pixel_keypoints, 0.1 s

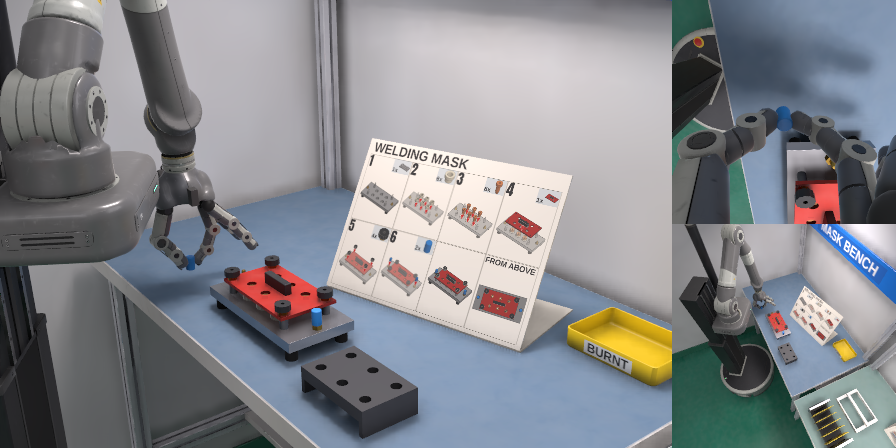R -278 61 1562, 4 93 37, 85 -23 47, 10, tips 0 -17 175, 30 118 163, 0 15 177, -30 116 163. Base. Camera 685, -3 -93 -36

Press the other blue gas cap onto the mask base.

R362441487366532489375527486t500525487i500492506m500460477r500492505 B500500500
